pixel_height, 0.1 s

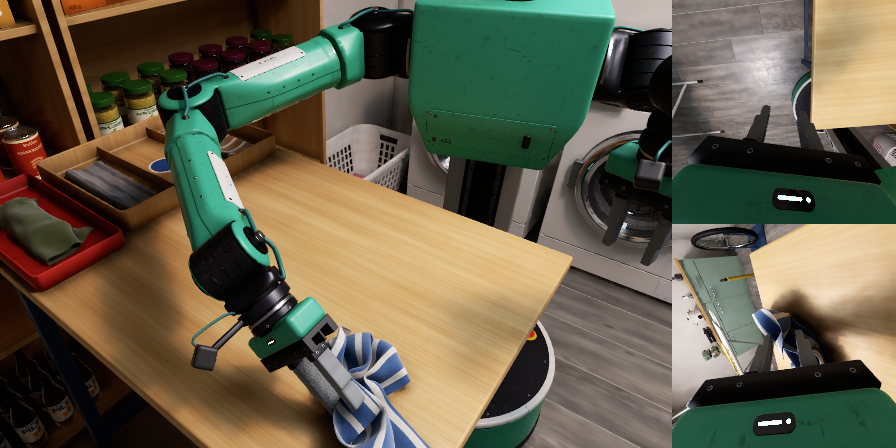R 4 505 354, 63 64 -44, -52 77 37, 33. L 378 400 509, 0 100 0, -60 0 80, 40. Base. Camera 551, 0 58 81, 100 1 0

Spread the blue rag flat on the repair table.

R345403043500500500500 L630244151 B500500500
